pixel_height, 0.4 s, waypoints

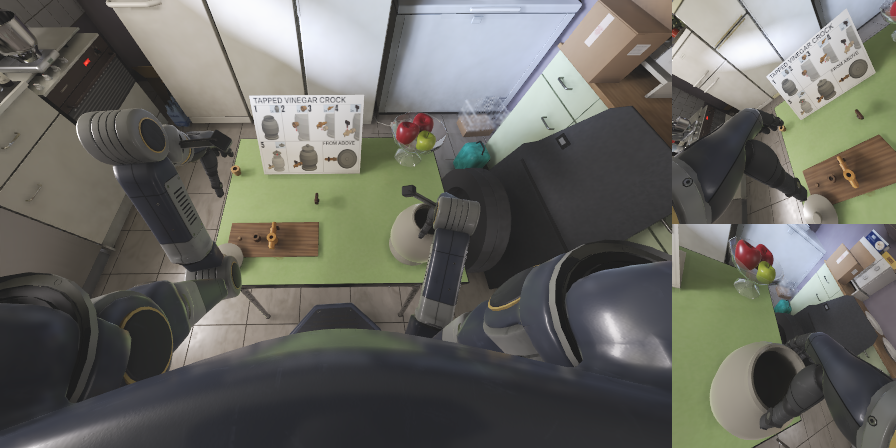R 279 579 301, -1 100 0, 59 0 81, 96, tips 15 -16 121, 21 109 123, 4 107 124, -13 102 121, -28 100 104. L -266 422 346, 0 100 0, 6 0 -100, 96, tips 15 12 123, 21 -106 124, 4 -106 125, -13 -107 122, -28 -104 102. Base. Camera 793, 0 90 44, 100 0 0

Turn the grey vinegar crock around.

R430218213500491500496t500533504i500473507m500485502r500496501l500499501 L223171371500500500500
